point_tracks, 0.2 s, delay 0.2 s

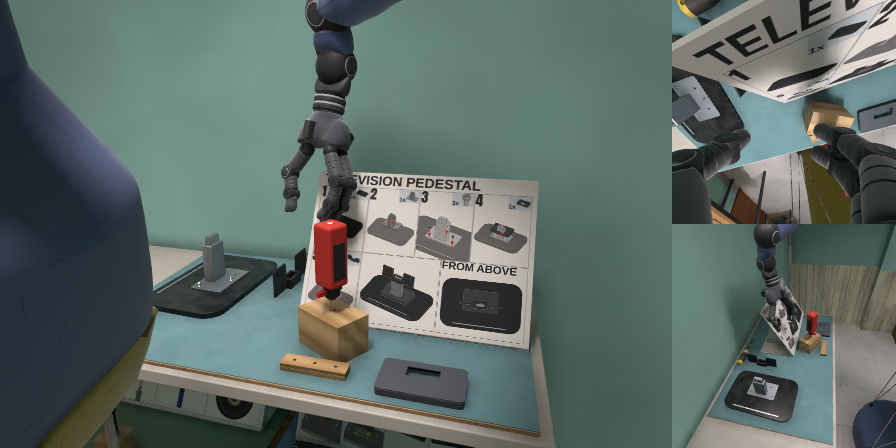R -47 -33 937, -18 98 7, 74 18 -65, 76, tips 0 -53 177, 15 46 178, -15 46 178. Base. Camera 1290, -1 -96 -29
0: (321.5, 142.2, 0.928)
1: (292.7, 201.4, 0.968)
2: (328.8, 209.6, 0.905)
3: (0.000, -0.053, 0.177)
4: (0.015, 0.046, 0.178)
5: (-0.015, 0.046, 0.178)
base: (0.000, 0.000, 0.000)

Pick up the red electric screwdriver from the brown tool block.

0: (368.3, 154.9, 0.874)
1: (331.5, 215.4, 0.909)
2: (370.3, 226.3, 0.843)
3: (0.000, -0.050, 0.177)
4: (0.015, 0.048, 0.178)
5: (-0.015, 0.048, 0.178)
